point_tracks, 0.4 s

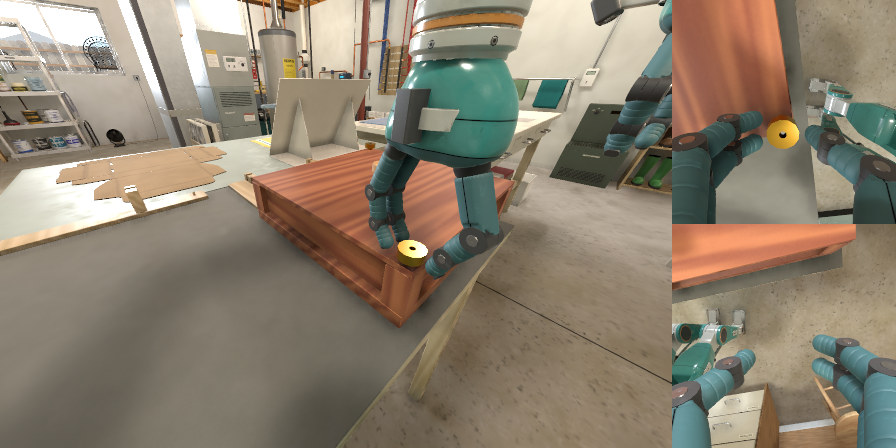R 319 -97 244, 0 85 53, 83 -30 47, 50, tips 0 -34 146, 12 33 147, -12 33 147. L 77 21 220, 0 85 53, 50 46 -73, 37, tips 0 27 146, 12 -27 147, -12 -27 147. Base. Head -30 32. Camera 250, 0 -85 -53
0: (730.9, -23.0, 0.180)
1: (620.3, 138.3, 0.228)
2: (634.5, 131.1, 0.261)
3: (0.000, -0.034, 0.146)
4: (0.012, 0.033, 0.147)
5: (-0.012, 0.033, 0.147)
10: (444.7, 107.2, 0.156)
11: (437.6, 261.4, 0.199)
12: (393.2, 230.4, 0.241)
13: (0.000, 0.027, 0.146)
14: (0.012, -0.027, 0.147)
15: (-0.012, -0.027, 0.147)
base: (0.000, 0.000, 0.000)
head: (-0.522, 0.559)

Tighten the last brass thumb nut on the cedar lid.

0: (731.3, -23.0, 0.180)
1: (620.3, 138.2, 0.228)
2: (634.5, 131.2, 0.261)
5: (-0.012, 0.033, 0.146)
10: (447.2, 107.5, 0.155)
11: (445.1, 247.7, 0.216)
12: (384.8, 242.6, 0.222)
head: (-0.520, 0.559)
